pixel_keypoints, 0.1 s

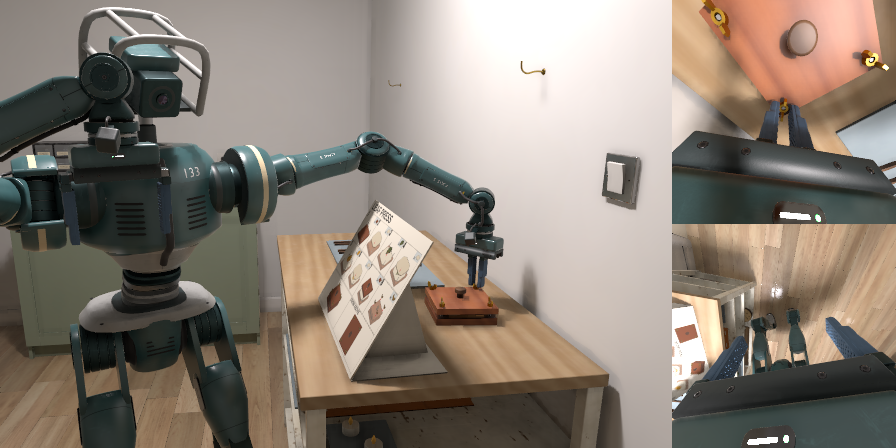R -305 8 752, 0 97 23, -85 12 -51, 110. L 359 146 1351, 0 97 23, -73 -16 67, 15. Base. Camera 516, 0 -97 -23

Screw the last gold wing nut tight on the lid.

R279381499 L641516499625581497650585502 B500500500
